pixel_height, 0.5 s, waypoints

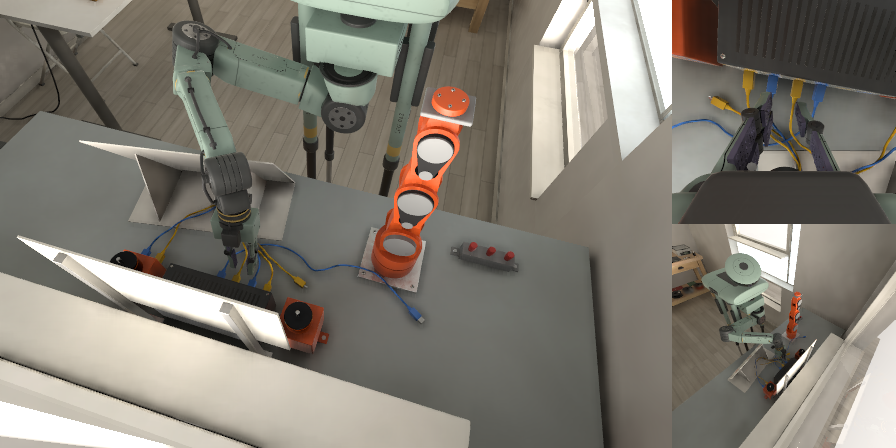R -191 757 351, -5 97 -25, -99 -2 11, 30. Base. Camera 860, 2 86 51, 100 -3 0

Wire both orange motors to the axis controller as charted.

R279258127510424507500 B500500500
